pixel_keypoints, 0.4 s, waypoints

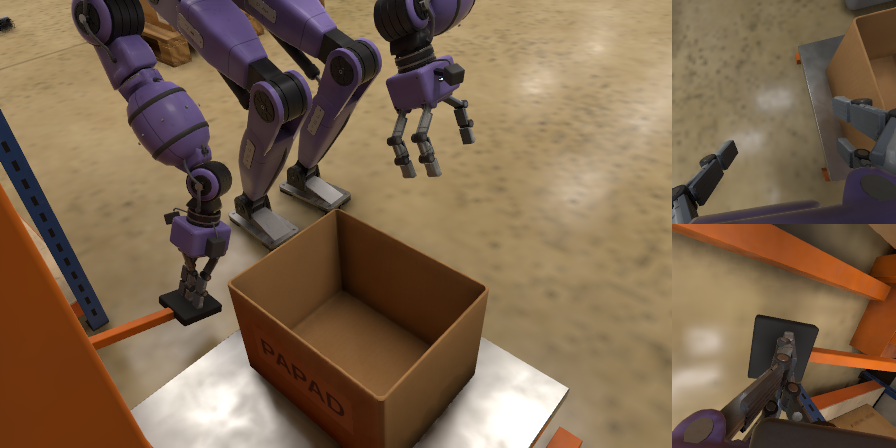R -299 145 1059, -24 91 33, -65 10 -75, 0. L 191 -111 884, 36 88 32, -69 48 -54, 128. Camera 873, -7 -78 -62

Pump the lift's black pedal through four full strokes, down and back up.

R363560523359632523351636523 L588303499584431500633377499
